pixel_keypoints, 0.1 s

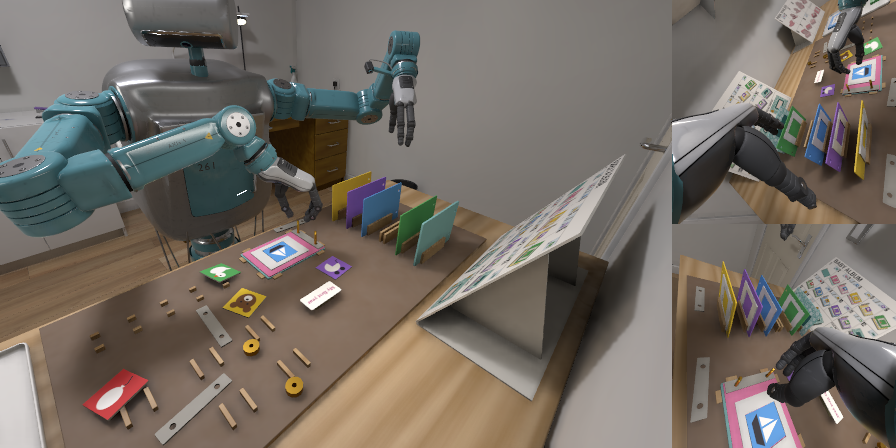R -82 -25 672, -2 76 65, 100 6 -5, 24, tips 15 27 124, 21 66 125, 4 66 125. L 158 -231 783, -4 86 51, -9 -51 85, 96, tips 15 12 123, 21 -106 124, 4 -106 125. Base. Camera 1230, 4 -86 -52

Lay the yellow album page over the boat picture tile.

R460420517461483534482487518t500499500i500500500m500500500 L567289500 B500500500
